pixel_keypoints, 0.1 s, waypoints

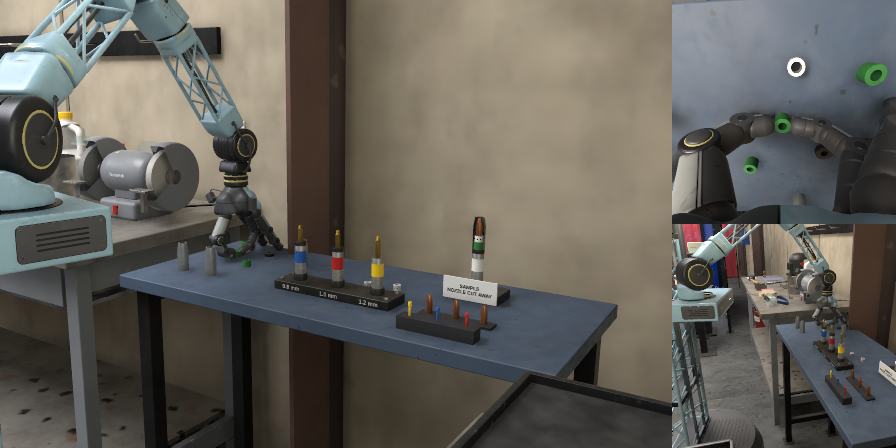R -247 78 1786, -1 98 20, 63 -15 76, 16, tips 0 -22 157, 30 120 161, 0 17 159, -30 118 163. Camera 449, 0 -98 -20

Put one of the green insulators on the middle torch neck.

R400469498398539502405538495t500504499i500492506m500493497r500493505
